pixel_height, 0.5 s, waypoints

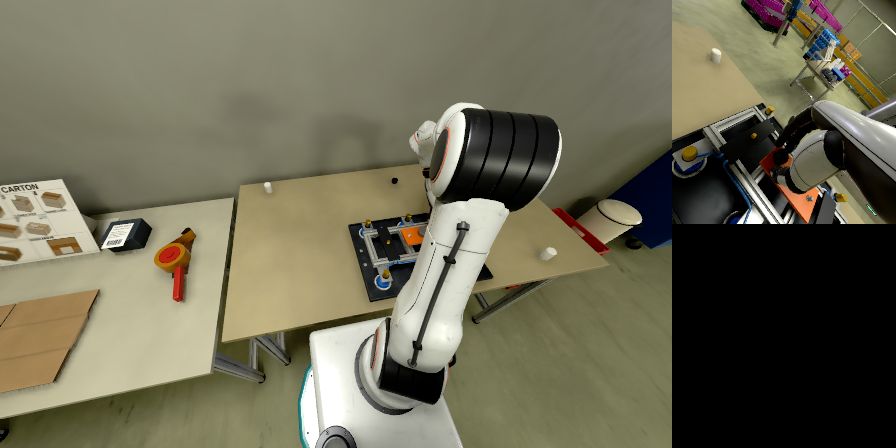R 346 593 470, 0 100 0, 54 0 -84, 35, tips 21 38 177, 34 95 178, 8 95 178, -14 56 85, -31 57 77. Base. Camera 726, 0 78 63, 100 0 0

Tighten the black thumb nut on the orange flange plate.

R437226133501441500488t500507500i499494500m501493500r500501509l501499508 B500500500
